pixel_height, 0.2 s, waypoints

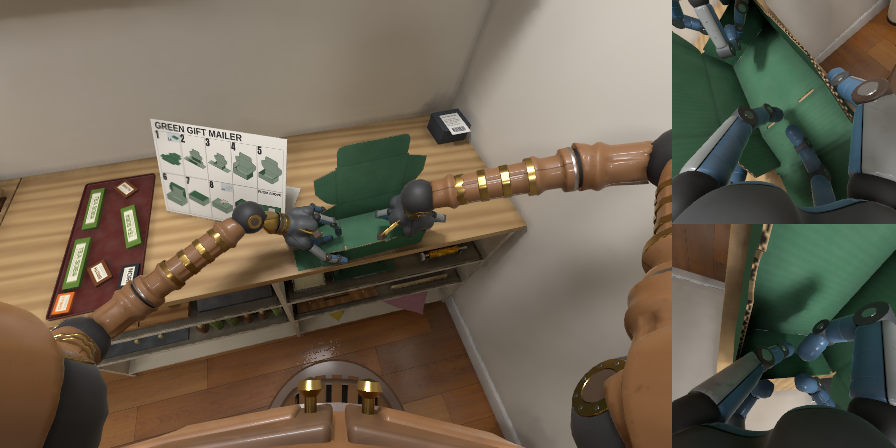R 230 781 516, 15 91 38, 11 -40 91, 7, tips 0 8 174, 35 0 133, 0 34 132, -36 3 126. L -7 788 466, 74 64 20, 27 -1 -96, 151, tips 0 90 182, 14 0 179, 0 -80 178, -18 -1 172. Base. Head 1 57. Camera 824, 0 84 54, 100 0 0

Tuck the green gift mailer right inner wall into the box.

R409220034500502500503t500497502i500499500m500500500r503497504 L332234032500500500485t500500500i500500500m499504500r485499506 B500500500
